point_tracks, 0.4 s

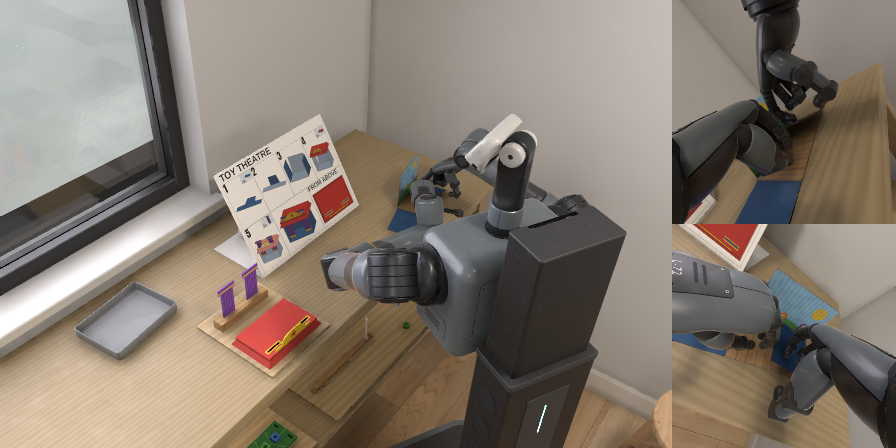R 323 -92 2018, 7 83 56, -72 -35 60, 28, tips 17 16 108, 27 76 108, 6 44 75, -13 40 67. L 262 -65 2007, -1 37 93, 3 93 -37, 5, tips 17 -36 123, 24 -57 124, 6 -59 125, -13 -40 67. Base. Camera 1196, 0 -79 -61
0: (442.3, 157.6, 1.951)
1: (447.9, 195.1, 2.004)
2: (435.0, 190.0, 2.033)
3: (0.017, 0.016, 0.108)
4: (0.027, 0.076, 0.108)
5: (0.006, 0.044, 0.075)
6: (-0.013, 0.040, 0.067)
10: (427.6, 184.6, 1.895)
11: (422.3, 205.3, 2.002)
12: (421.6, 197.7, 2.011)
13: (0.017, -0.036, 0.123)
14: (0.024, -0.057, 0.124)
15: (0.006, -0.059, 0.125)
16: (-0.013, -0.040, 0.067)
base: (0.000, 0.000, 0.000)

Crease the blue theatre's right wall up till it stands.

0: (440.8, 165.6, 1.968)
1: (446.7, 202.6, 2.020)
2: (433.6, 197.6, 2.049)
3: (0.017, 0.015, 0.107)
4: (0.027, 0.078, 0.109)
10: (427.1, 187.4, 1.903)
11: (421.8, 208.3, 2.009)
12: (421.1, 200.6, 2.019)
13: (0.018, -0.037, 0.122)
14: (0.024, -0.055, 0.123)
15: (0.006, -0.056, 0.123)
16: (-0.013, -0.040, 0.065)
base: (0.000, 0.000, 0.001)
